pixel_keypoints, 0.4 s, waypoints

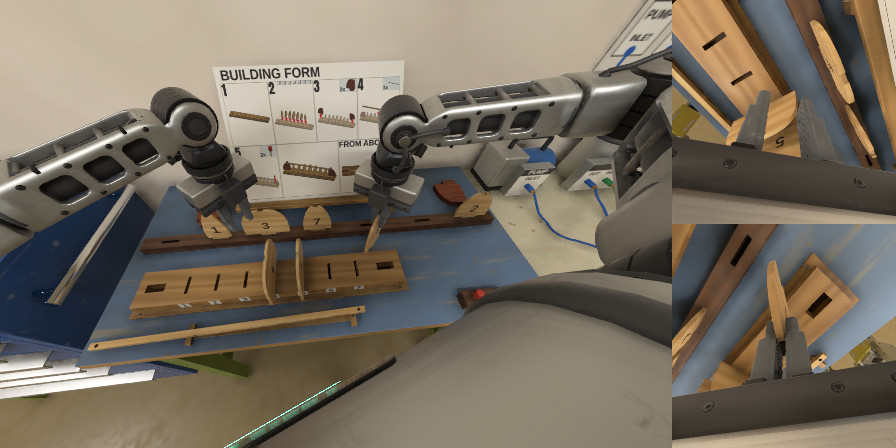R 92 -10 478, 0 62 78, 86 40 -32, 6. L -196 -9 457, 1 63 78, 60 -63 50, 28. Base. Head -25 52. Camera 504, 0 -62 -78

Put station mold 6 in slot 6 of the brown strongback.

R503453401497519411506520428 L346410582380466570370490563 B500500500
